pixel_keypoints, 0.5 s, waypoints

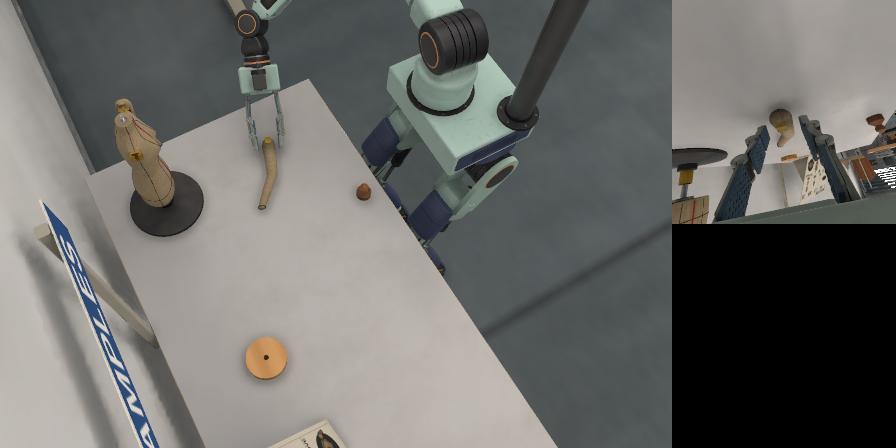R -171 -211 1536, 11 95 30, 99 -13 8, 50. Base. Camera 1344, 1 -42 -91

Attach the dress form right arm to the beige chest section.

R425299516418373503445368503 B500500500
